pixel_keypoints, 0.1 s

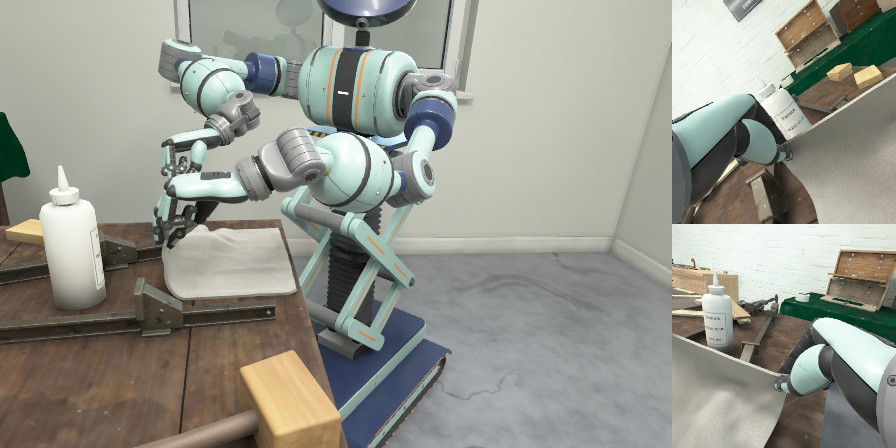R -297 -68 894, -12 97 -20, -88 -20 -43, 0, tips 14 40 125, 17 52 126, 6 45 63, -10 43 56. L -235 23 686, -49 84 24, 85 39 36, 0, tips 16 -48 124, 15 -62 125, 6 -45 62, -10 -43 56. Camera 1185, 6 -93 -37

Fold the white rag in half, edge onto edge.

R375347505369437505359433505t506537480i508465479m500500500r500499500 L398401503373515507356507505t504468482i507533483m500500500r500500500
